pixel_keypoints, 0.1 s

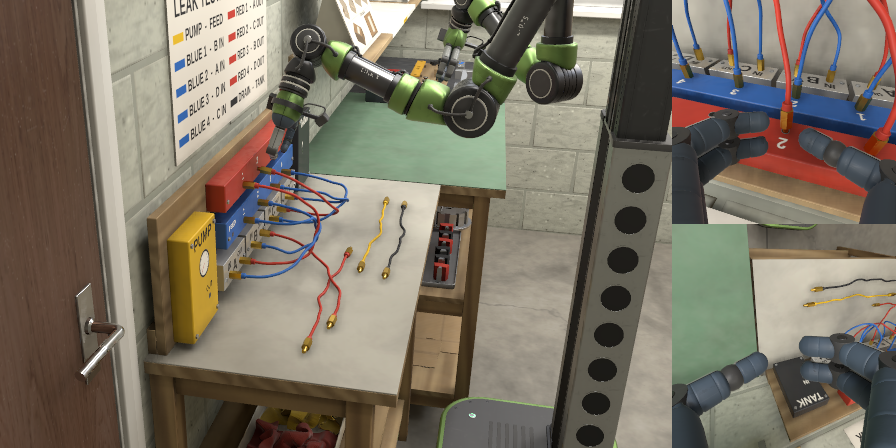R 281 -385 2083, -32 95 6, -3 5 -100, 25, tips 0 -22 130, 12 20 131, -12 20 130. L -127 -146 1621, -26 75 60, -22 57 -80, 23, tips 0 21 129, 12 -20 131, -12 -20 131. Base. Camera 1614, 2 -92 -40

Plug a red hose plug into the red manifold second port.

R617222500602287502604284498t500500500i500500500m500501500 L448326503435408501441391504t500500500i500500500m500500500 B500500500
